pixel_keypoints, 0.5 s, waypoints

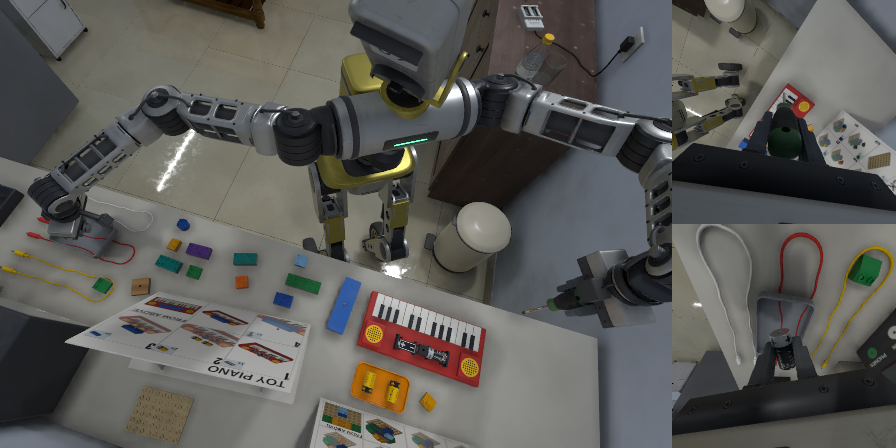R -662 8 867, -40 32 86, 3 94 -34, 24. L 423 137 606, -6 39 92, 9 92 -39, 33. Base. Camera 937, 6 -40 -92

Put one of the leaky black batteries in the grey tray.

R220470545234489534231499542 L788589500736630503727594497 B500500500
